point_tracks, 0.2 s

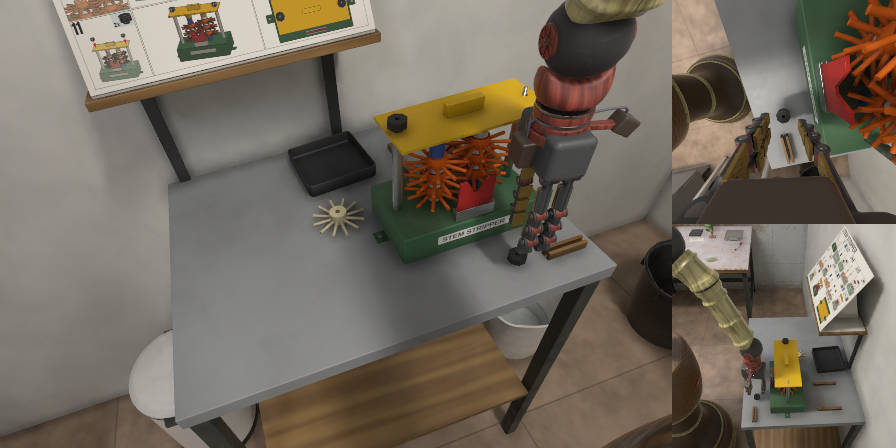R 284 4 614, 11 70 70, -11 -69 71, 45. Base. Camera 545, -11 -70 -71
0: (545.8, 160.5, 0.529)
1: (535.3, 241.7, 0.590)
2: (516.3, 211.2, 0.637)
base: (0.000, 0.000, 0.000)

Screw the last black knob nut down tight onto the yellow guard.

0: (541.4, 174.4, 0.545)
1: (535.7, 250.7, 0.607)
2: (509.7, 221.9, 0.653)
